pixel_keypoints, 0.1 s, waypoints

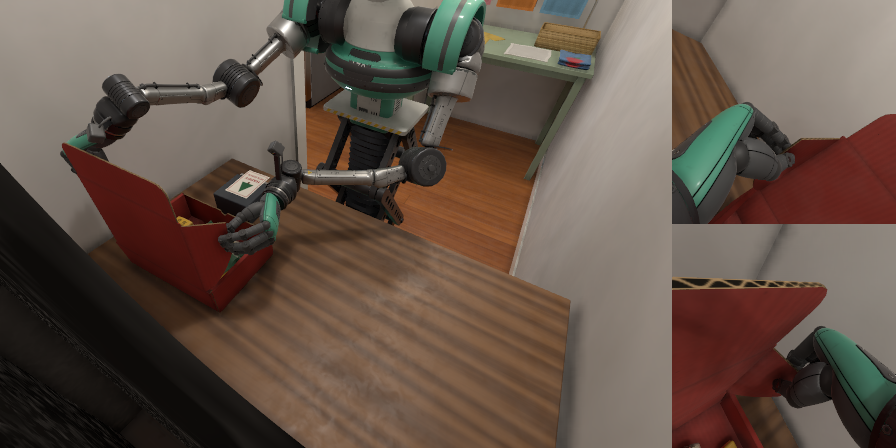R -520 -87 726, -13 75 65, -99 -5 -15, 0, tips 15 37 124, 20 48 125, 4 51 124, -12 51 122, -28 49 109. L -214 25 644, -84 42 -33, -54 -60 59, 0, tips 14 -40 124, 19 -52 125, 4 -52 124, -13 -52 121, -27 -50 109. Base. Camera 694, 4 -71 -70

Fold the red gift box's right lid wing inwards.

R252361516273442497266438508t505531485i498480490m501495497r500493498l500500500 L444480500387514502390524502t498471486i500515493m501506497r502507497l500498500 B500500500
